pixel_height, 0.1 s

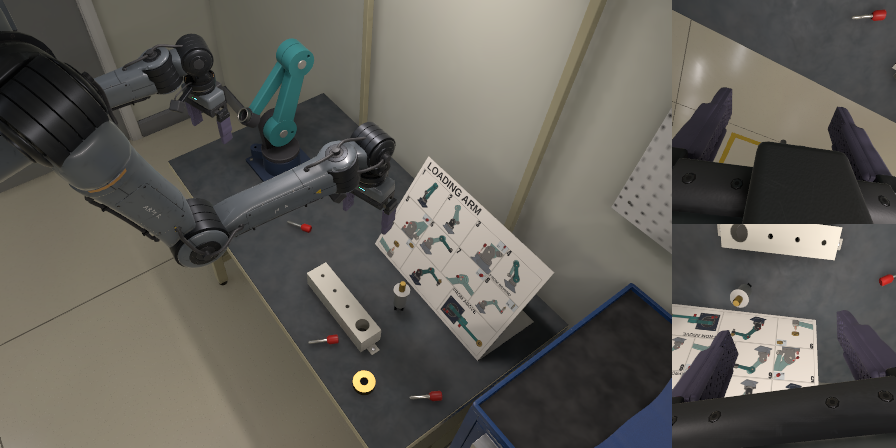R 66 939 762, 0 100 0, -78 0 63, 94. L -306 922 1023, 0 100 0, 78 0 -63, 94. Base. Camera 1264, 0 79 62, 100 0 0

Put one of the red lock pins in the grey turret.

R366214325500500500500 L210127342500500500500 B541495560
